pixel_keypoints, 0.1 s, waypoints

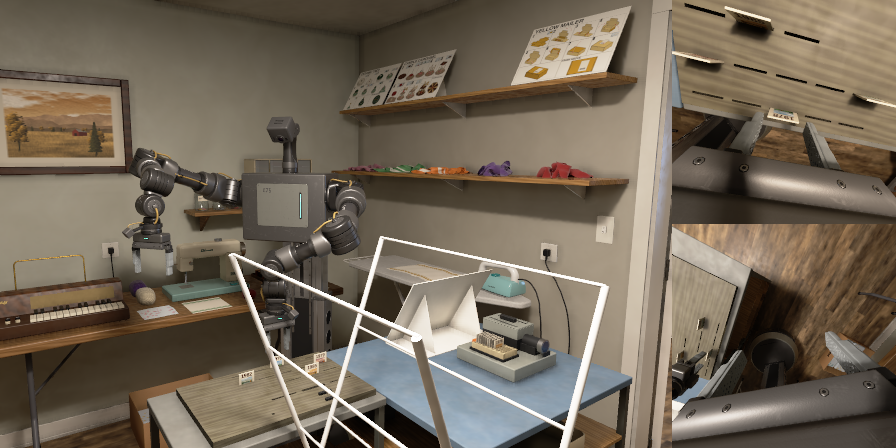R -588 148 1539, 0 99 14, -95 -4 30, 110. L -193 407 1572, 0 99 14, -83 8 -54, 56. Base. Camera 1502, 0 -99 -14

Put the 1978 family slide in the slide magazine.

L440643502 B500500500
